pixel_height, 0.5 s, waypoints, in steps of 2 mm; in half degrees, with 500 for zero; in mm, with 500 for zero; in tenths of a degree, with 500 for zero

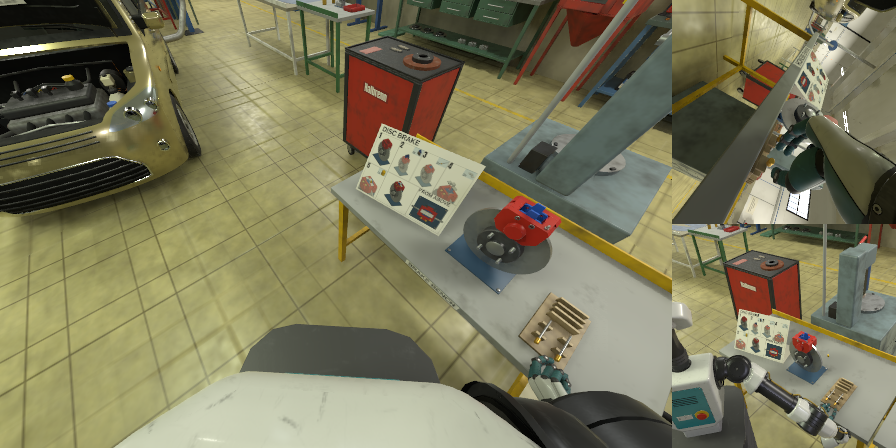R 593 729 38, 77 20 60, -61 0 79, 25, tips 15 27 125, 24 67 125, 6 67 125, -10 40 66, -22 39 60. Base. Camera 1508, 0 81 59, 100 0 0

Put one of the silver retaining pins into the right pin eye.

R556360385500500500501t500500500i500501500m500501500l500500500 B500500500
